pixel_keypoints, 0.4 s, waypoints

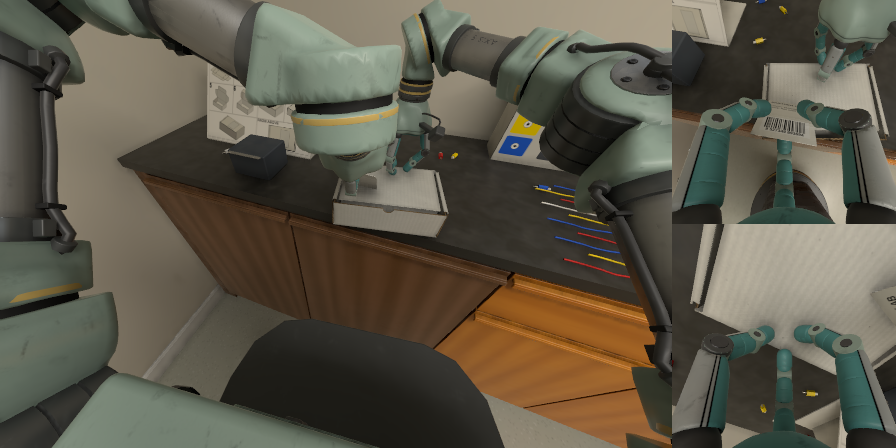R 150 -141 540, 0 69 72, -98 -12 12, 24, tips 0 -20 146, 18 11 147, -16 10 146. L 36 -114 400, 13 -9 99, 91 -39 -16, 35, tips 0 24 147, 21 -12 147, -25 -14 145. Base. Head 13 46. Camera 378, 0 -70 -72

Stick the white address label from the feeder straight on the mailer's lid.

R572338512571416509549413510t500498501i500500501m492502503 L455321446492362466461385462t500501500i501499500m497498501 B500500500
